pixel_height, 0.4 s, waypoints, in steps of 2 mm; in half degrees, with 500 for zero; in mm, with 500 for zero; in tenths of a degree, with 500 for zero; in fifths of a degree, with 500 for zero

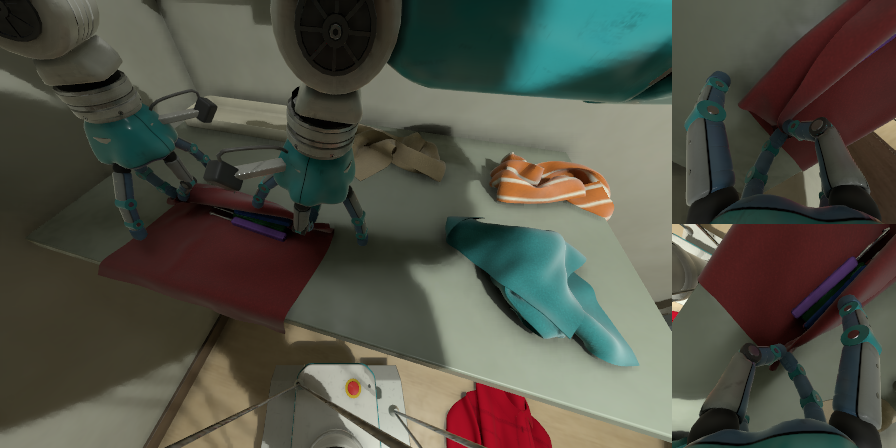R -36 238 191, -17 98 5, 29 1 96, 0, tips 0 -6 121, 76 0 122, 0 3 119, -76 0 122. L -241 242 246, 0 100 0, 96 0 -27, 0, tips 0 7 121, 75 0 122, 0 -4 119, -76 0 122. Base. Head 0 52. Camera 1055, 0 79 61, 100 0 0

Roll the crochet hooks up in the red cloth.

R307227407501490497500t500523481i500500500m500472474r500500500 L174199405t500479483i500500500m500528472r500500500 B500500500 E499500
